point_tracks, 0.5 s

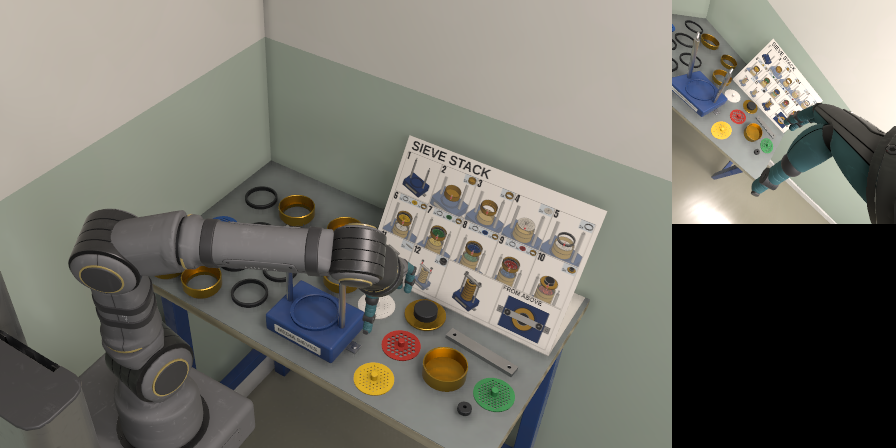R 70 116 1150, -1 75 66, 54 -55 64, 81, tips 13 -10 103, 18 89 104, 3 89 105. Base. Camera 1207, 1 -76 -65
0: (389.0, 242.0, 1.071)
1: (366.2, 326.4, 1.118)
2: (401.5, 283.1, 1.182)
3: (0.013, -0.010, 0.103)
4: (0.018, 0.089, 0.104)
5: (0.003, 0.089, 0.105)
base: (0.000, 0.000, 0.000)

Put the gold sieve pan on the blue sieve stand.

0: (388.1, 238.0, 1.078)
1: (365.5, 322.4, 1.124)
2: (400.7, 279.8, 1.188)
base: (0.061, 0.045, -0.027)
